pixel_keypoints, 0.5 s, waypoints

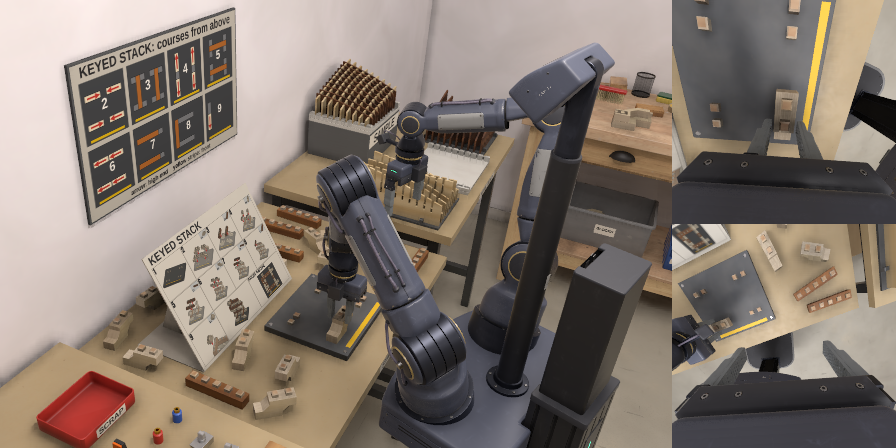R 168 -54 1679, -6 86 51, 66 -35 66, 110. L 9 222 1631, -6 85 52, 90 27 -34, 34. Base. Camera 1105, 6 -85 -52

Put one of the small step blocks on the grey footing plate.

R571402500550480500580454500 L506571498507633502500629495
